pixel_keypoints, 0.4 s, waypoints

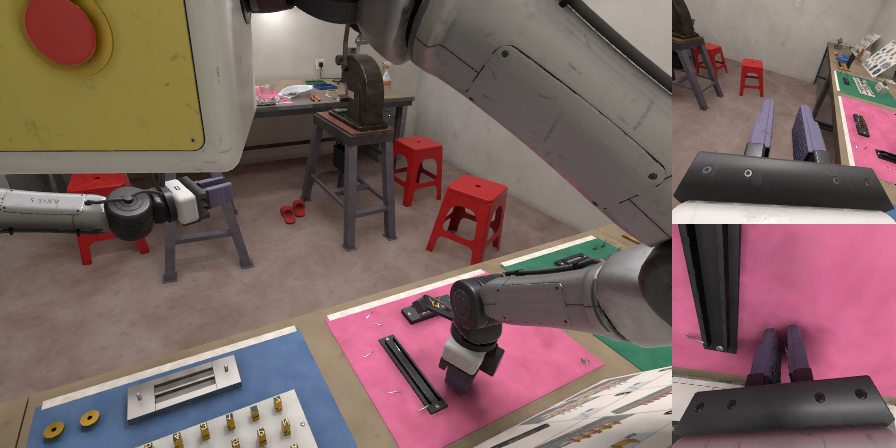R 210 262 639, -3 86 51, 64 -37 67, 12. L -230 -69 761, 77 -30 56, 64 41 -65, 24. Base. Camera 554, 3 -86 -51

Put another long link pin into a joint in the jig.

R637652500619735503625721496 B500500500
